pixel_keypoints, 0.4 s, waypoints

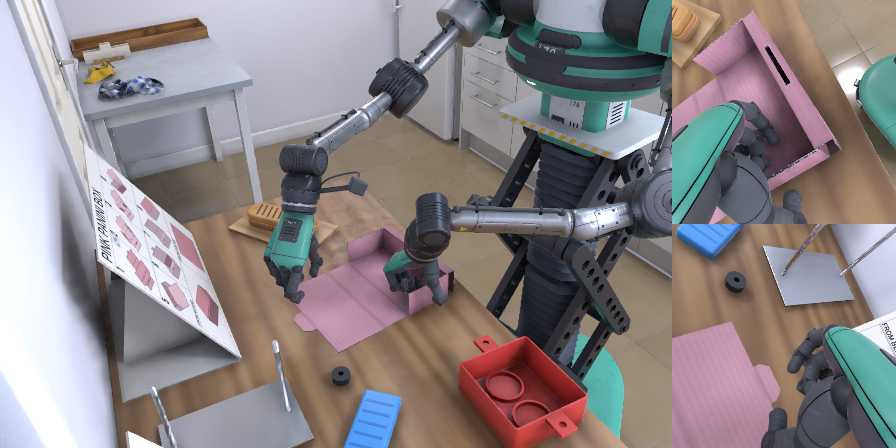R -49 112 985, 16 77 62, -38 63 -68, 24, tips 16 19 106, 17 73 107, 6 43 74, -10 40 66, -21 39 60. L 160 131 1016, 28 87 41, 48 24 -84, 32, tips 16 -15 108, 16 -79 109, 6 -43 74, -10 -40 66, -21 -39 59. Base. Camera 690, -8 -83 -55

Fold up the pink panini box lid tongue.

R456556516473625504461642515t500506499i501494499m501500499r500500498l500500499 L573522500596614502581601498t500500500i500500500m500500500r500500500l500500500 B500500500
